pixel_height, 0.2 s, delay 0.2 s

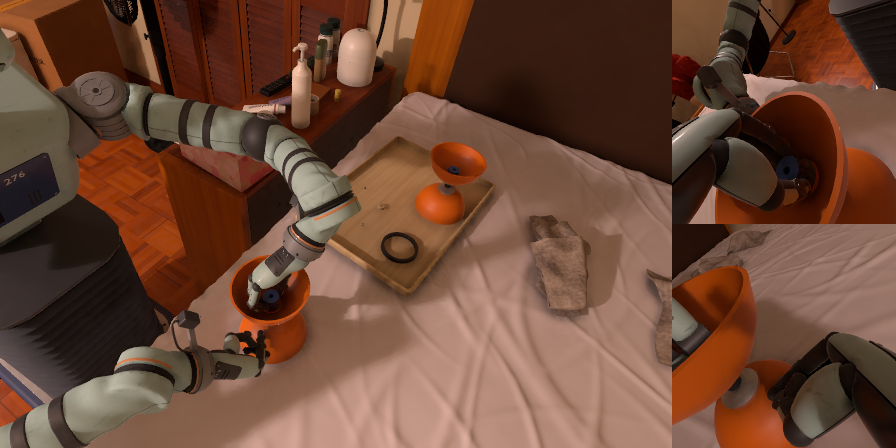R -75 636 313, 21 46 87, 86 33 -38, 0, tips 18 37 67, 14 41 105, 5 37 62. L -57 573 351, 0 100 0, 78 0 62, 19, tips 14 -24 104, 18 -55 105, 4 -56 105. Base. Camera 687, 7 74 67, 100 -9 0

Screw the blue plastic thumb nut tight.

R258335046500500501500t500500501i498510502m500500500 L270295114500500500502t500501500i500498500m500498500 B500500500
